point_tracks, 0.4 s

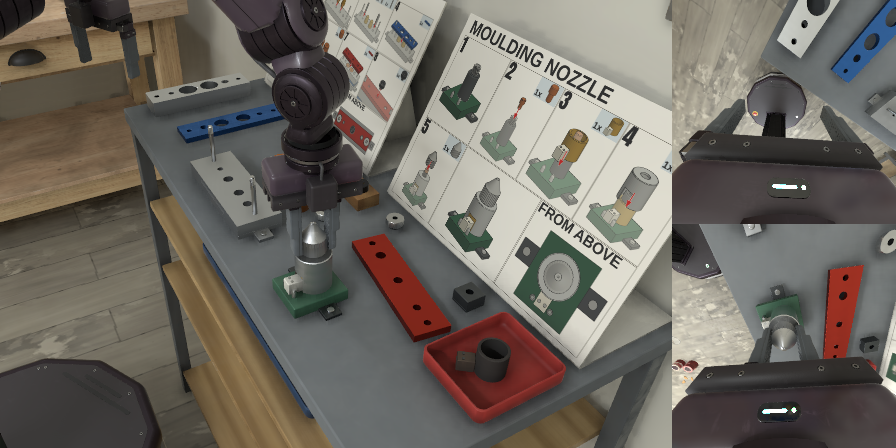R -29 21 836, -1 80 60, 94 -19 27, 33. L -402 -285 1168, -1 80 60, 85 33 -42, 110. Base. Camera 611, 1 -80 -60
0: (311.2, 158.4, 0.764)
1: (292.1, 244.1, 0.829)
2: (332.3, 235.6, 0.843)
10: (93.6, -6.9, 1.095)
11: (134.3, 70.1, 1.141)
12: (82.4, 53.4, 1.195)
base: (0.000, 0.000, 0.000)

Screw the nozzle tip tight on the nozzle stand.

0: (310.9, 159.3, 0.764)
1: (295.9, 235.7, 0.844)
2: (329.5, 245.7, 0.828)
10: (93.5, -6.8, 1.095)
11: (134.3, 70.1, 1.140)
12: (82.5, 53.5, 1.194)
